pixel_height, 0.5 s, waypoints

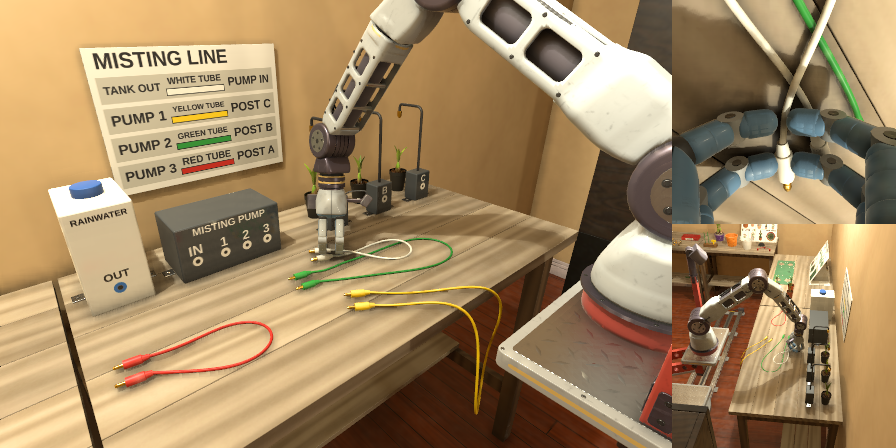R -21 440 794, -3 98 -21, 1 -21 -98, 5, tips 18 -11 131, 18 10 131, -18 12 131, -18 -13 131. Base. Camera 443, -1 42 91, 100 2 0

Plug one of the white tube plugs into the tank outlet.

R330252002500500500495t500508500i500492500m500500498r500499499 B500500500
